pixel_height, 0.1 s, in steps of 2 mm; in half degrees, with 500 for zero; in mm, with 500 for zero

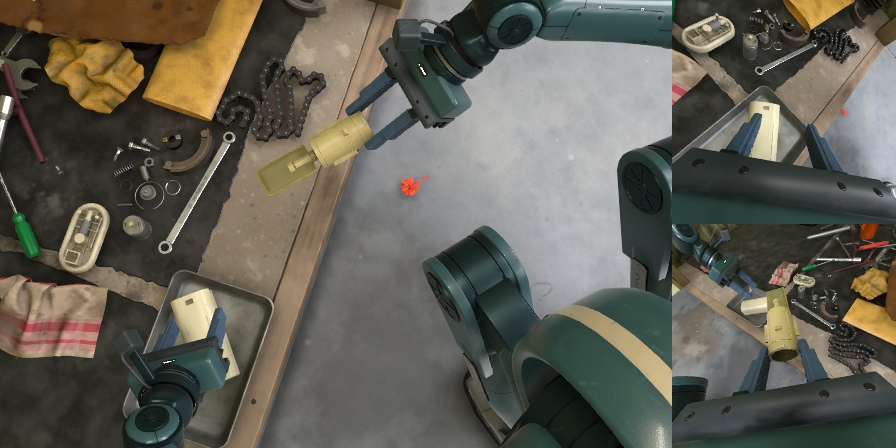R 35 696 266, -67 65 -35, -46 0 89, 39. L -198 836 27, 0 78 62, 96 -18 23, 60. Camera 1148, 0 98 20, 100 0 0

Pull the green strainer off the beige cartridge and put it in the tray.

R366123226500500500490 L197302174504526502500
